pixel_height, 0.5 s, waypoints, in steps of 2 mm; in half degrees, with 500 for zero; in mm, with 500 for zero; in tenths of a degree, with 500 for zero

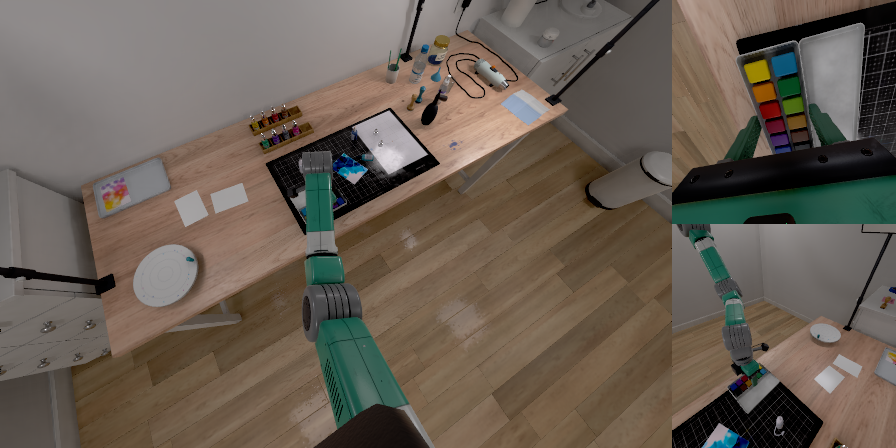R -46 704 344, 0 100 0, -53 0 85, 67. Base. Camera 1527, 0 93 36, 100 0 0

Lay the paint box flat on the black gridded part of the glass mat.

R321200397501503500490
